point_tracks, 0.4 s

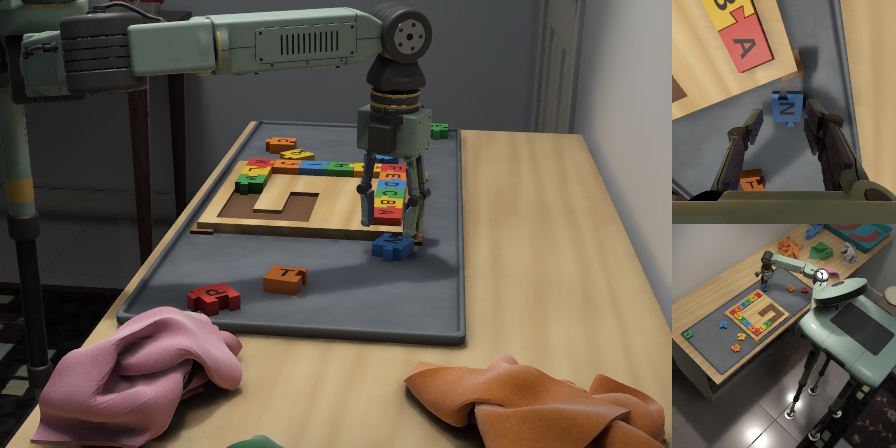R 73 -10 1379, -2 94 34, 89 17 -42, 54. Base. Camera 517, 1 -94 -34
0: (393.0, 128.4, 1.338)
1: (364.6, 211.0, 1.394)
2: (414.8, 220.4, 1.363)
base: (0.000, 0.000, 0.000)

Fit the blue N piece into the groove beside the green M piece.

0: (394.7, 132.2, 1.338)
1: (366.9, 215.1, 1.394)
2: (417.2, 224.1, 1.363)
